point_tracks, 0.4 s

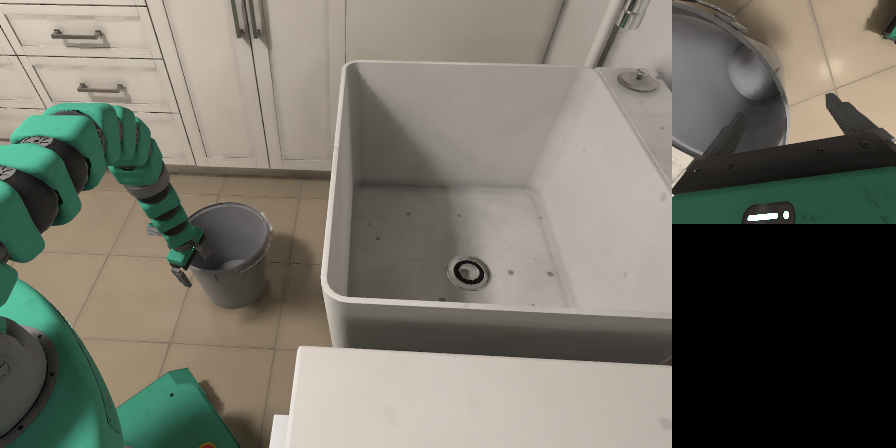R -393 117 1290, 4 57 82, -30 79 -54, 110. Camera 1317, -1 -67 -75
0: (182.6, 241.3, 1.192)
1: (206.4, 245.5, 1.325)
2: (185.2, 284.0, 1.255)

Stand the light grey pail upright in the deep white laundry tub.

0: (186.9, 252.1, 1.226)
1: (209.7, 255.2, 1.359)
2: (189.2, 293.2, 1.289)
